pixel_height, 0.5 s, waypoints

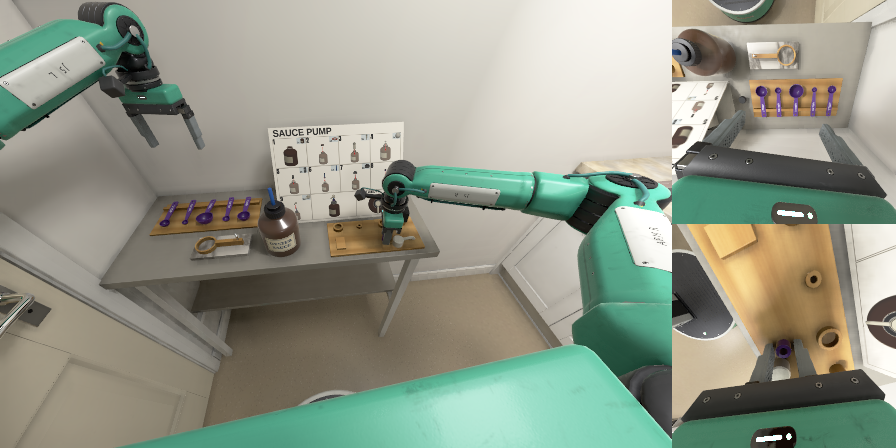R 153 520 450, 0 100 0, 9 0 100, 29. L -390 256 523, 0 100 0, -100 0 8, 110. Camera 549, 0 72 69, 100 0 0

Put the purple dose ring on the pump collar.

R385235029501499500492 L175141293
